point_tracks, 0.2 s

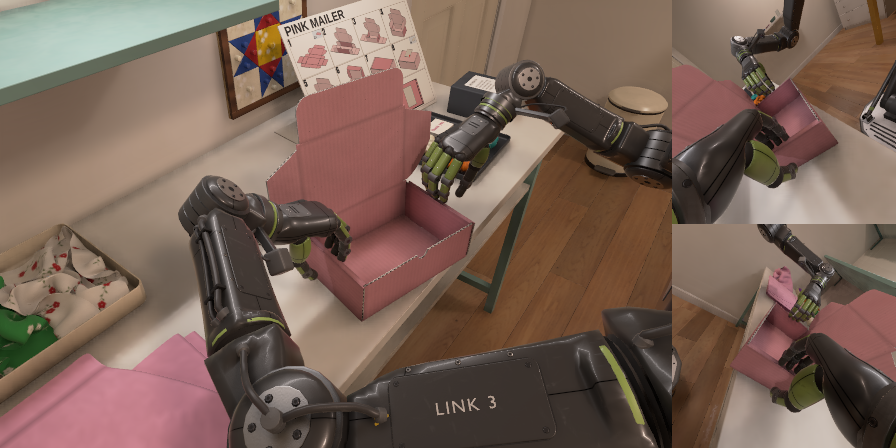R 205 -56 866, -21 84 50, -77 17 -62, 36, tips 15 21 124, 21 72 125, 4 73 126, -13 73 122, -28 74 109. L -16 59 738, 19 65 74, -77 56 -29, 36, tips 15 -22 124, 21 -72 125, 4 -73 126, -13 -73 122, -27 -74 109. Base. Camera 596, 0 -77 -64
0: (474.2, 128.3, 0.806)
1: (459.9, 189.5, 0.883)
2: (440.3, 193.7, 0.848)
3: (0.015, 0.021, 0.124)
4: (0.021, 0.072, 0.125)
5: (0.004, 0.073, 0.126)
6: (-0.013, 0.073, 0.122)
7: (-0.028, 0.074, 0.109)
10: (306.1, 209.1, 0.649)
11: (310.1, 272.9, 0.730)
12: (338.8, 251.4, 0.746)
13: (0.015, -0.022, 0.124)
14: (0.021, -0.072, 0.125)
15: (0.004, -0.073, 0.126)
16: (-0.013, -0.073, 0.122)
17: (-0.027, -0.074, 0.109)
base: (0.000, 0.000, 0.000)

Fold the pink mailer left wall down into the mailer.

0: (470.2, 130.1, 0.810)
1: (457.4, 190.6, 0.888)
2: (438.2, 195.7, 0.853)
4: (0.020, 0.072, 0.126)
5: (0.004, 0.073, 0.127)
7: (-0.028, 0.075, 0.109)
10: (305.3, 210.6, 0.649)
11: (310.2, 273.9, 0.730)
12: (336.2, 253.9, 0.746)
14: (0.021, -0.068, 0.125)
15: (0.004, -0.068, 0.124)
